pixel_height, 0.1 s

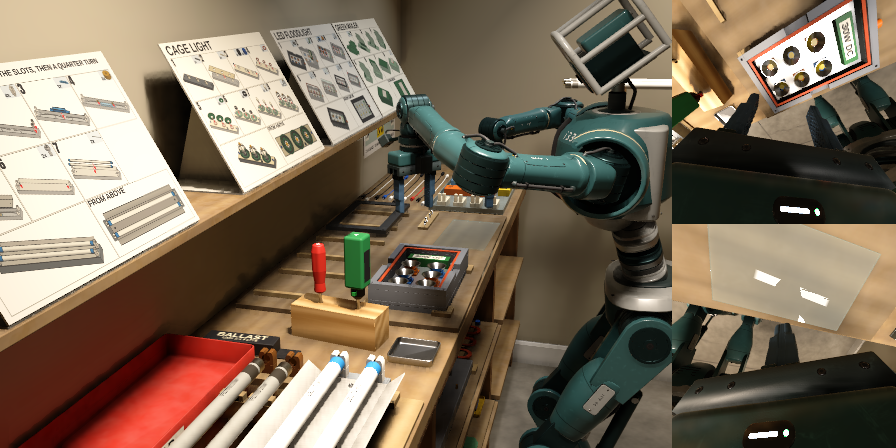R 416 566 2056, -1 100 0, -12 -1 99, 0. L 161 441 1607, 1 100 -1, 86 0 51, 67. Base. Camera 675, -1 29 96, 100 2 0

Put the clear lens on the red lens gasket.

R484203090500521500500 L421208207501488500465 B500500500
